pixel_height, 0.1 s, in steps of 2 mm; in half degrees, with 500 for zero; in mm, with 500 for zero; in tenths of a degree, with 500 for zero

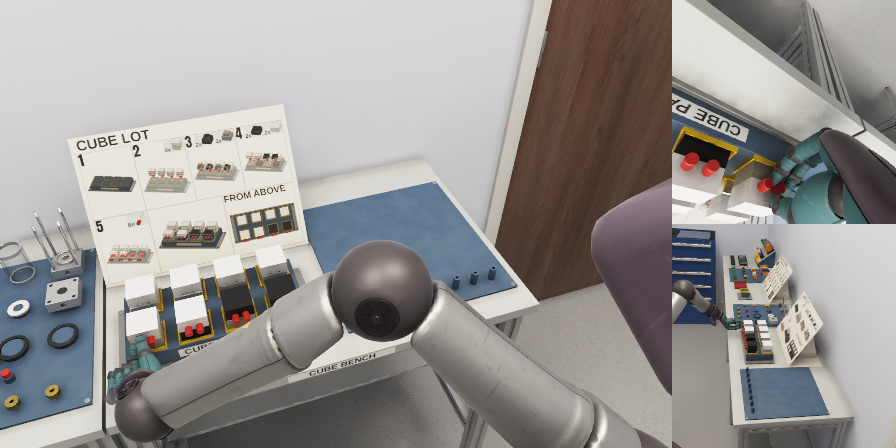R -337 723 537, -37 3 93, -24 96 -13, 5, tips 14 36 124, 25 56 125, 5 56 126, -10 43 56, -22 42 51. Base. Camera 1602, -1 65 76, 100 2 0

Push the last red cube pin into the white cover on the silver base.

R139346439500500500510t500494500i500506500m500507500r500500501l500500500 B500500500
